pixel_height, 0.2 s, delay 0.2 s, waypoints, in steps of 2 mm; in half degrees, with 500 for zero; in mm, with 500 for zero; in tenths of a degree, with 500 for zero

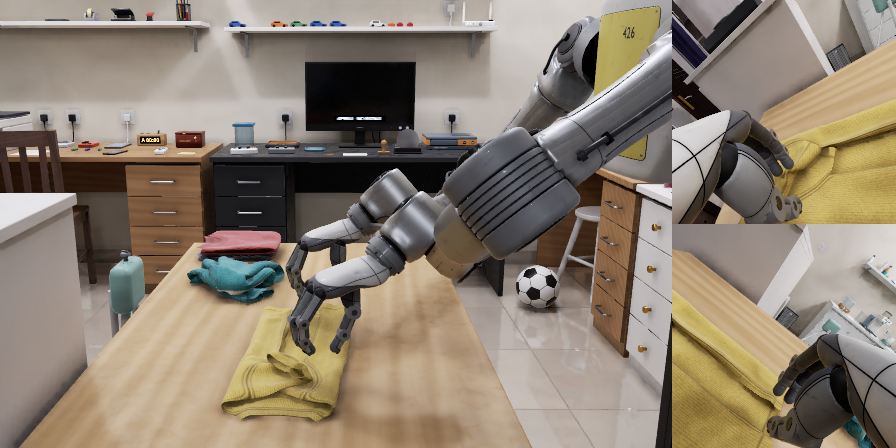R -44 408 1162, -21 98 -1, -98 -21 -4, 23, tips 15 31 134, 25 70 135, 7 70 135, -11 70 131. L -23 405 922, -21 97 -7, 92 22 33, 32, tips 15 -27 134, 25 -74 135, 7 -75 135, -11 -76 131. Base. Camera 1222, 0 24 97, 100 0 0

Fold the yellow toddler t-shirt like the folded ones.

R318283412500476499506t500498500i500503500m500503500r500503500 L320327420503510490502t500501500i500499500m500499500r500499500 B500500500
